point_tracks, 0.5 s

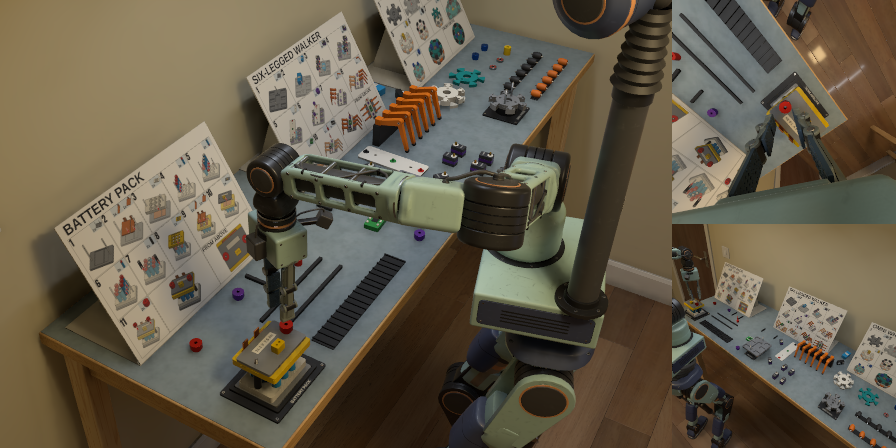R -97 138 1479, -1 79 61, 56 51 -65, 32. Base. Camera 1173, 1 -79 -61
0: (277.2, 249.0, 1.406)
1: (272.0, 293.5, 1.496)
2: (287.2, 310.5, 1.463)
base: (0.000, 0.000, 0.000)

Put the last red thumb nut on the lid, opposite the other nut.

0: (231.3, 247.5, 1.427)
1: (224.2, 293.1, 1.514)
2: (247.8, 306.1, 1.488)
